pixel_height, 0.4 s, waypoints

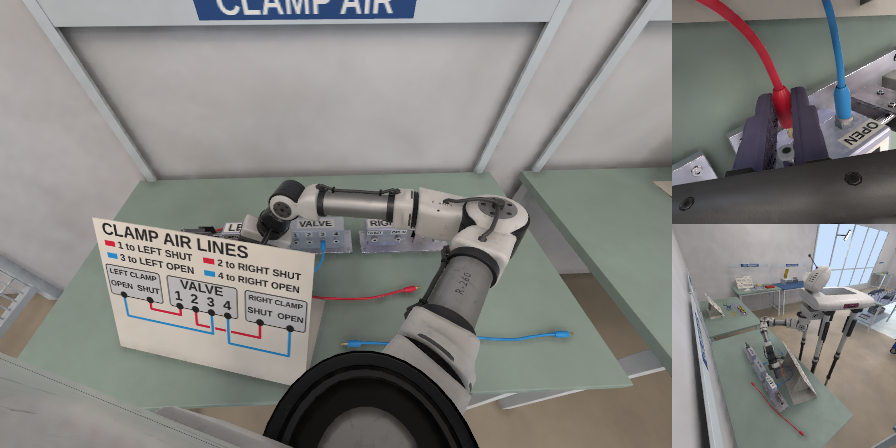R -213 559 380, -53 85 -2, -85 -53 -4, 12. Base. Head 16 49. Camera 622, 0 76 66, 100 0 0

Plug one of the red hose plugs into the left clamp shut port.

R255253060500500500488 B500500500
